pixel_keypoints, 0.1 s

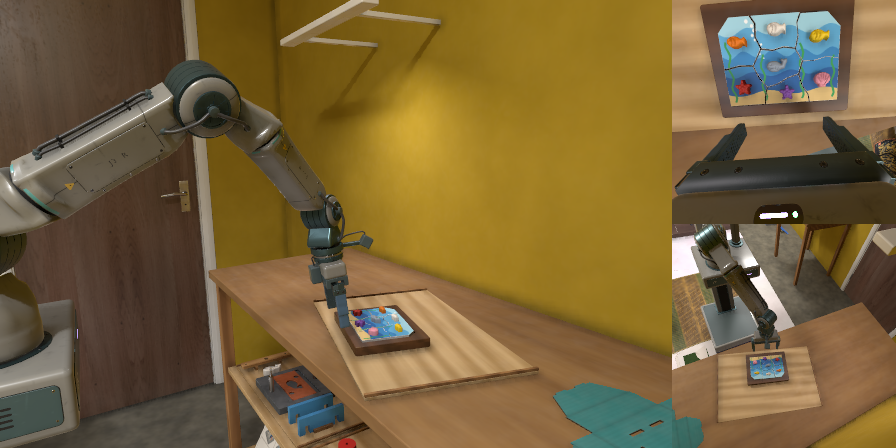R 4 191 999, 16 97 19, 23 15 -96, 110. Camera 423, -4 -98 -17

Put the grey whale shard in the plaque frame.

R485528475491593481510620481
